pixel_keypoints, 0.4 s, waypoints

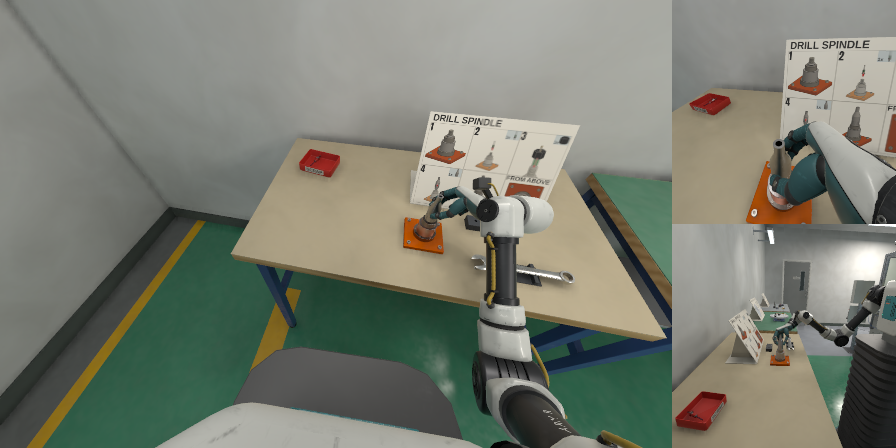R 281 -38 679, -58 35 73, 30 -75 59, 25, tips 17 27 124, 25 67 125, 6 67 125, -10 43 56, -22 42 51. Base. Camera 628, 0 -63 -78

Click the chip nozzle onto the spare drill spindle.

R637459520596491523596480510t501532487i497485495m500484494r500500500l501499500 B500500500
